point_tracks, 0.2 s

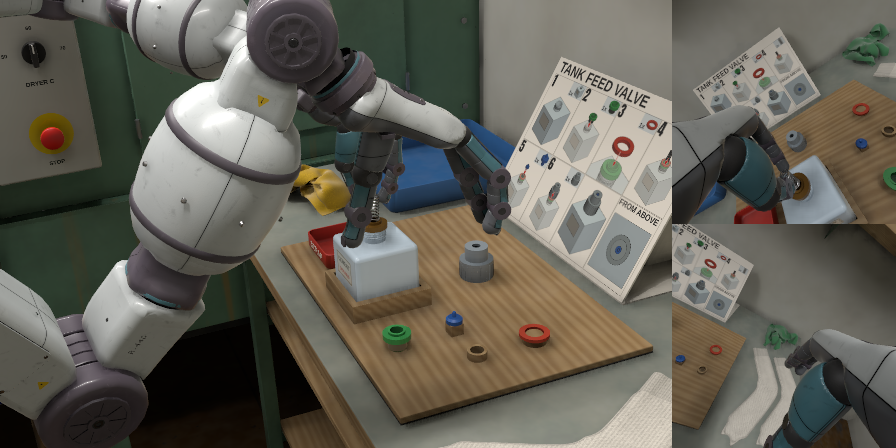R 87 -2 946, 8 90 42, 98 -15 13, 119, tips 21 -13 152, 30 130 154, 6 130 155. L 54 -46 1364, 7 91 42, -94 20 -27, 1, tips 21 -44 153, 24 -76 155, 9 -55 80. Base. Camera 732, -7 -90 -43
0: (414.2, 110.3, 0.895)
1: (353.7, 230.8, 0.936)
2: (483.5, 210.9, 0.955)
3: (0.021, -0.013, 0.152)
4: (0.030, 0.130, 0.154)
5: (0.006, 0.130, 0.155)
10: (366.2, 115.5, 1.314)
11: (364.4, 193.5, 1.361)
12: (377.5, 190.8, 1.367)
13: (0.021, -0.044, 0.153)
14: (0.024, -0.076, 0.155)
15: (0.009, -0.055, 0.080)
base: (0.000, 0.000, 0.000)

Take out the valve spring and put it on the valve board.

0: (413.8, 110.6, 0.894)
1: (353.6, 231.2, 0.936)
2: (483.5, 210.9, 0.954)
10: (374.0, 100.7, 1.286)
11: (371.5, 180.4, 1.335)
12: (384.1, 177.9, 1.340)
13: (0.022, -0.052, 0.151)
14: (0.025, -0.068, 0.152)
